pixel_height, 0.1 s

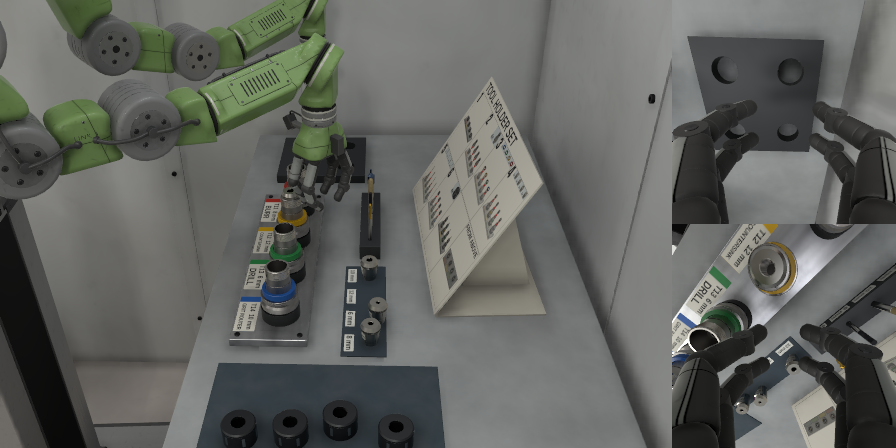R -44 667 1097, -1 100 0, 71 1 70, 30, tips 19 -23 147, 18 23 147, -18 23 147, -18 -23 147. L -66 693 1526, 0 100 0, 5 0 100, 52, tips 18 34 147, 18 -34 147, -18 -34 146, -18 35 147. Base. Camera 812, -1 55 83, 100 3 0

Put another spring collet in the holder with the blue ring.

R347216120500482499501i500500500m500500500r500500500 L315109118500500500499i500499499m500499500r500500500 B500500500
